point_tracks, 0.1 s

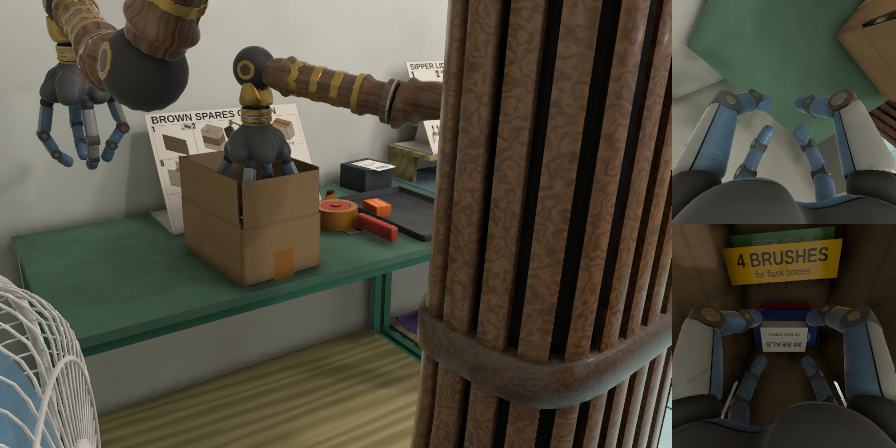R -157 -27 1199, -1 94 33, 99 5 -11, 91, tips 0 -55 179, 55 0 179, 0 55 179, -55 0 179. L -487 -134 1149, -4 92 39, 83 -18 52, 50, tips 0 35 179, 35 0 179, 0 -35 179, -35 0 179. Base. Camera 1296, 1 -94 -33
0: (256.5, 152.1, 1.159)
1: (231.9, 208.4, 1.205)
2: (284.9, 211.1, 1.193)
3: (0.000, -0.055, 0.179)
4: (0.055, 0.000, 0.179)
5: (0.000, 0.055, 0.179)
6: (-0.055, 0.000, 0.179)
10: (78.4, 93.0, 1.102)
11: (104.9, 152.4, 1.167)
12: (67.1, 156.8, 1.131)
13: (0.000, 0.035, 0.179)
14: (0.035, 0.000, 0.179)
15: (0.000, -0.035, 0.179)
16: (-0.035, 0.000, 0.179)
base: (0.000, 0.000, 0.000)

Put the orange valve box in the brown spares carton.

0: (256.4, 150.4, 1.158)
1: (231.8, 206.9, 1.204)
2: (284.9, 209.6, 1.192)
4: (0.055, -0.001, 0.179)
10: (78.4, 93.1, 1.102)
11: (105.1, 152.5, 1.168)
12: (66.9, 156.9, 1.131)
14: (0.036, 0.000, 0.179)
